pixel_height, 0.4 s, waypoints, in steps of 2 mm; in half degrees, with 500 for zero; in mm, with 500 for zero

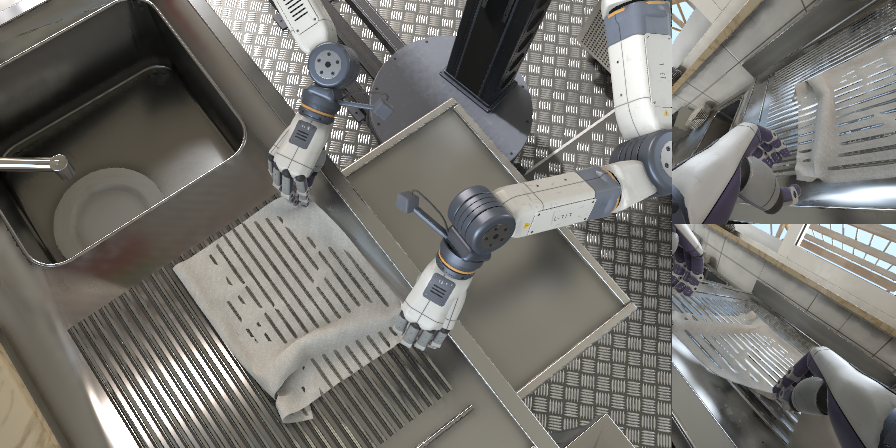R -33 1137 454, -4 93 -37, -51 -34 -79, 0, tips 13 48 124, 22 51 126, 4 53 129, -12 47 122, -28 48 109. L 144 1119 251, -2 100 -3, 52 4 86, 39, tips 15 -20 125, 21 -74 125, 4 -74 125, -13 -74 122, -27 -76 109. Camera 2056, 2 94 34, 100 -2 0

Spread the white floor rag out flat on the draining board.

R302195459t507538477i496474487m501482489l500500500 L410317466500518500483t501489498i500504499m500504499r500502500l500502500
